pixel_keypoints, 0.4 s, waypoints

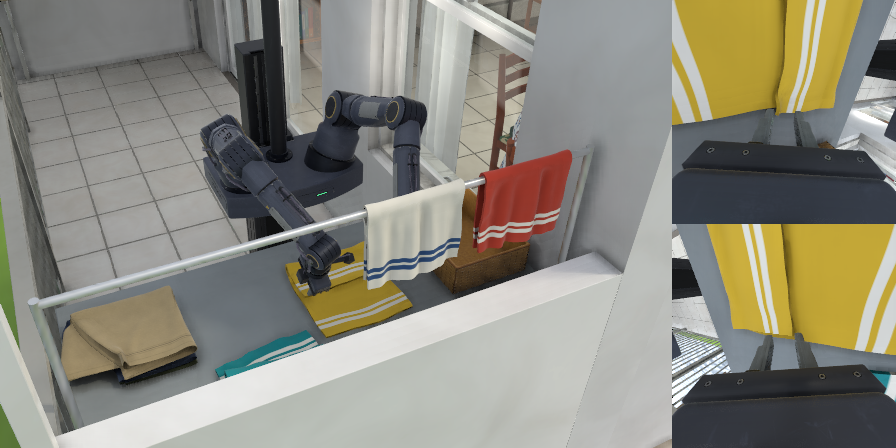R -75 170 1903, -19 45 87, 38 85 -35, 31. L 139 107 1984, -20 45 87, -39 -85 36, 29. Base. Camera 2143, 0 -80 -60

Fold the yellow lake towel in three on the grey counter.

R486578470481612465489635454 L568537473559573467569594456 B500500500
